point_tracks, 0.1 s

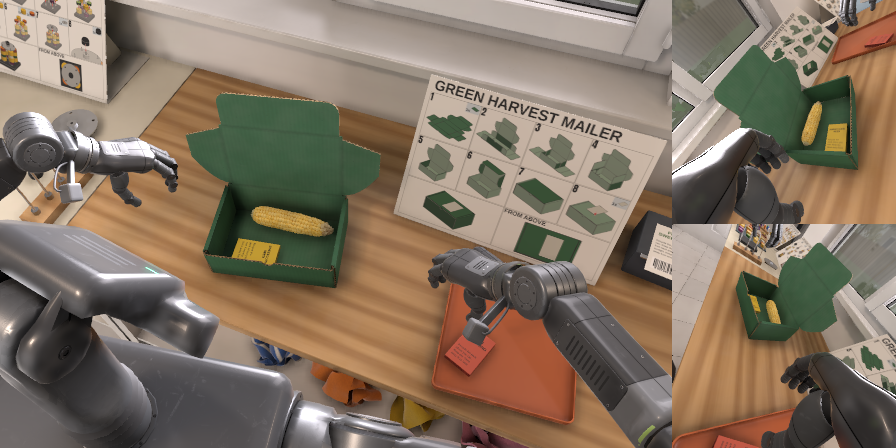R 194 122 899, 1 52 85, -60 -68 42, 64, tips 15 7 125, 20 87 125, 4 86 125, -12 87 122, -27 86 110. L -329 -57 989, 11 52 85, -87 46 -18, 50, tips 15 -14 124, 21 -80 126, 4 -79 125, -13 -80 121, -28 -82 110. Base. Camera 1728, -3 -56 -83
0: (468.0, 263.8, 0.797)
1: (471.3, 316.7, 0.881)
2: (435.8, 278.8, 0.917)
3: (0.015, 0.007, 0.125)
4: (0.020, 0.087, 0.125)
5: (0.004, 0.086, 0.125)
6: (-0.012, 0.087, 0.122)
7: (-0.027, 0.086, 0.110)
10: (123.2, 149.2, 0.887)
11: (133.9, 200.4, 0.982)
12: (170.0, 182.7, 0.995)
13: (0.015, -0.014, 0.124)
14: (0.021, -0.080, 0.126)
15: (0.004, -0.079, 0.125)
16: (-0.013, -0.080, 0.121)
17: (-0.028, -0.082, 0.110)
base: (0.000, 0.000, 0.000)

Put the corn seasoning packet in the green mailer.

0: (493.3, 284.3, 0.797)
1: (498.0, 334.8, 0.881)
2: (456.2, 300.9, 0.915)
7: (-0.028, 0.089, 0.109)
10: (123.1, 149.2, 0.887)
11: (133.7, 200.3, 0.983)
12: (169.9, 182.7, 0.995)
17: (-0.028, -0.082, 0.109)
